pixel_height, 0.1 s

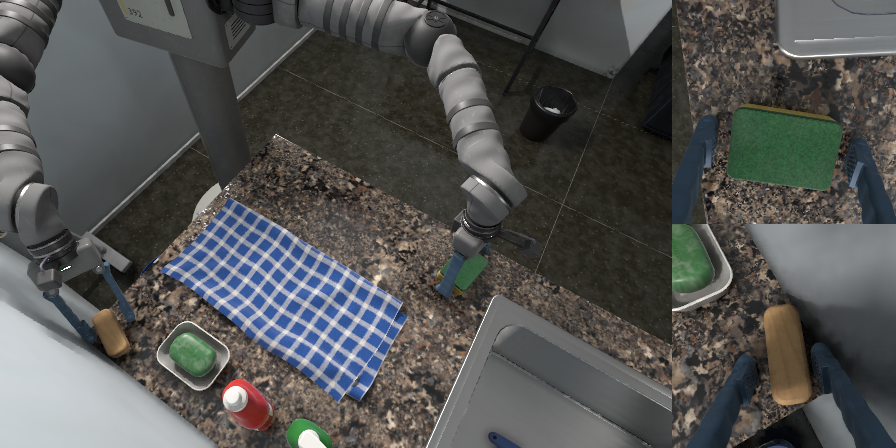R -398 745 189, 29 80 -52, -79 -11 -60, 54. L 303 751 314, 12 98 -12, -70 0 -71, 124. Camera 774, 4 87 48, 100 -4 0

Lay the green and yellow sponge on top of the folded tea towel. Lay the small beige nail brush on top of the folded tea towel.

R108322029500500500471 L463267023500500500460
